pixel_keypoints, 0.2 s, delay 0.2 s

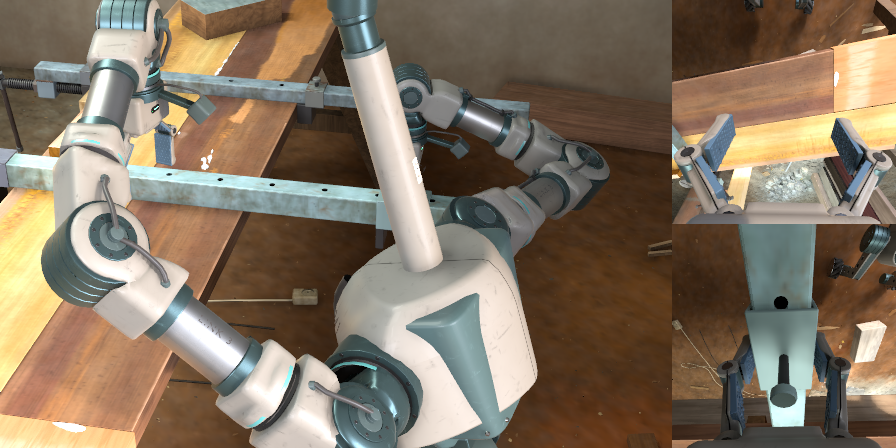R 118 -37 1954, -1 85 53, -19 51 -84, 55. L -250 -56 1464, -1 85 52, -40 47 -79, 96. Base. Camera 1825, 1 -85 -52

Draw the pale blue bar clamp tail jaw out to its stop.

R577378499576455497571484500 L301310500285465500332406500 B500500500
